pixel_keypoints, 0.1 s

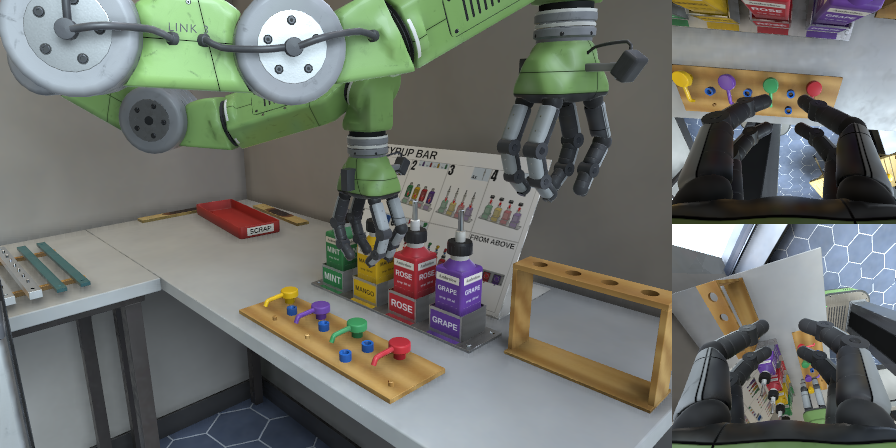R 239 -45 590, 3 96 27, -89 15 -43, 32, tips 18 -24 146, 18 24 146, -18 24 146, -18 -24 147. L 50 43 818, 3 96 27, 68 18 -71, 28, tips 19 22 147, 18 -22 146, -18 -22 146, -18 22 147. Base. Camera 1220, -3 -96 -27

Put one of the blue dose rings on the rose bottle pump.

R722270501732434502696442499t500500500i500501500m500500500r500500500 L512476469526600467501586472t500500500i500500500m500500500 B500500500
